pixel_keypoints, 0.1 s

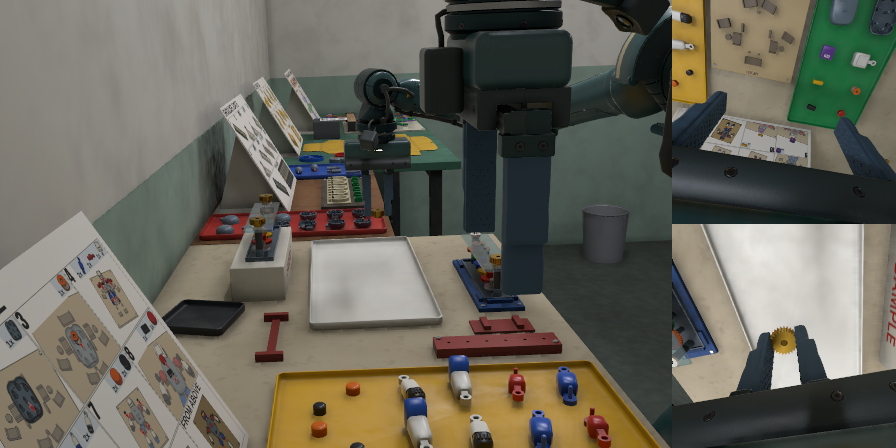R 73 -27 1248, 3 97 26, -100 4 -2, 23. L 97 9 431, 4 97 26, -1 26 -97, 110. Base. Camera 429, -4 -97 -26

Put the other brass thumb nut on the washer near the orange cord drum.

R560371506567472505555472505 L664213500 B500500500
